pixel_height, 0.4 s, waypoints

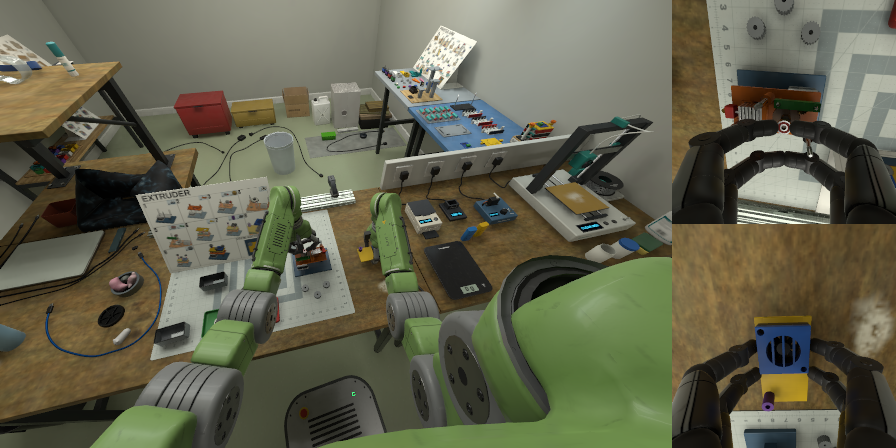R 147 746 470, 0 100 0, 22 0 -97, 54, tips 18 -35 146, 18 35 146, -18 35 146, -18 -35 146. L -117 706 462, 10 99 3, -96 11 -26, 10, tips 18 12 131, 18 -13 131, -18 -5 130, -18 7 130. Base. Camera 789, 0 78 63, 100 0 0

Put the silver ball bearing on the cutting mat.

R374251043500500500485t500507499i500490498m500490498r500510498 L300239134500500501490t500494497i500510495m500508496r500493496 B500500500
